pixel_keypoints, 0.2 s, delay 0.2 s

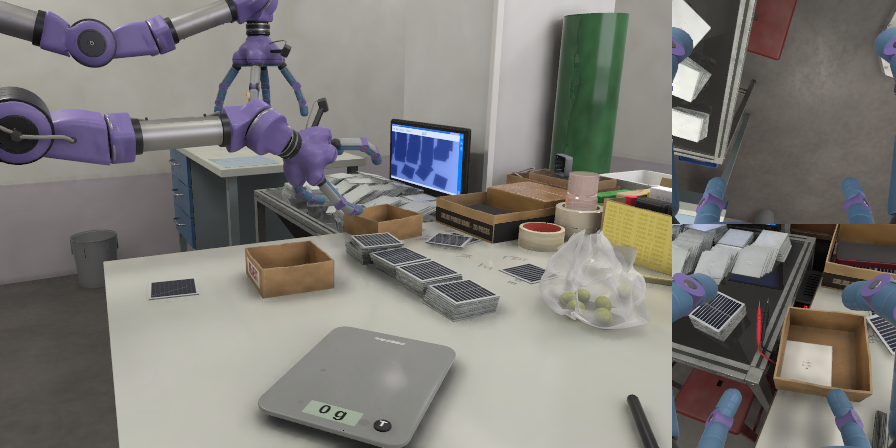R 24 -99 1257, 62 31 72, 23 81 -54, 150, tips 0 -88 179, 79 0 179, 0 82 179, -81 0 179. L -192 -292 1460, 0 96 26, -2 26 -96, 195, tips 0 110 179, 110 0 179, 0 -110 179, -110 0 179. Camera 361, 0 -96 -26

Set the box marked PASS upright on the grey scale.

R477407485511418476516487476t500515500i481500500m500481500r520500500 L423257500
